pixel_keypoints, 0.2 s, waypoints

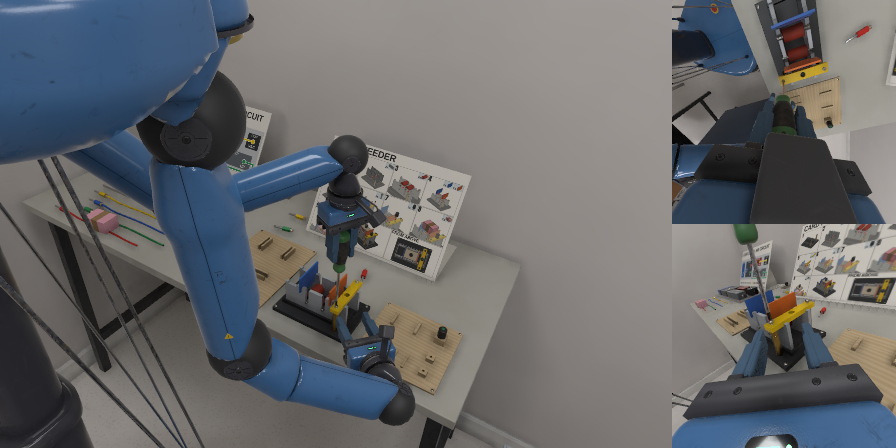R 38 216 1042, -30 -48 82, 95 -13 28, 50. L 9 59 995, -6 82 57, 85 -26 46, 30. Base. Camera 855, 5 -82 -57

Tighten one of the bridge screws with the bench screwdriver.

R536704500 L507470502507540495499544509 B500500500
